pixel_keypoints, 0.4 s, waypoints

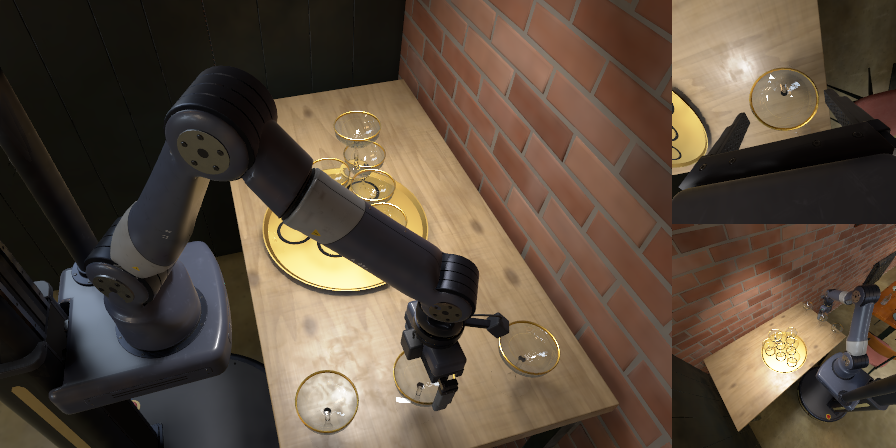R 142 230 794, 0 67 74, 26 72 -64, 110. Base. Camera 888, -1 -67 -74

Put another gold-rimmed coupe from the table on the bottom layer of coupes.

R596672531 B500500500
